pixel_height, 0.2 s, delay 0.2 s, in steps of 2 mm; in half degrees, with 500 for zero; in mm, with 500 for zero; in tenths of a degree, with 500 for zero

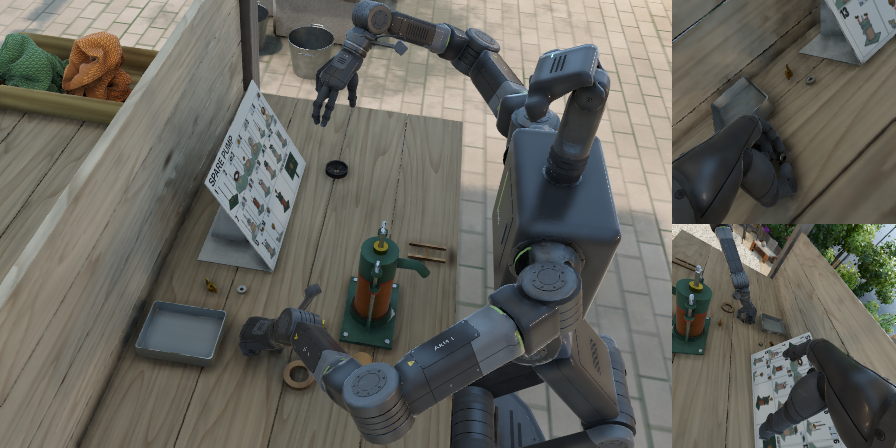R 54 895 1253, -5 100 -7, -65 -9 -76, 96, tips 15 -12 123, 24 103 125, 7 106 125, -10 40 66, -21 39 60. L -88 1244 840, 6 99 14, 91 0 -41, 8, tips 17 -30 106, 18 -61 108, 6 -44 73, -10 -41 65, -21 -39 59. Base. Camera 2000, 4 71 70, 100 -6 0

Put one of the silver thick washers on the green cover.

R336110552t500500500i499502499m500500500r500500499l500500499 L264334399500496500492t501497499i501505498m500500495r500500495l501499496
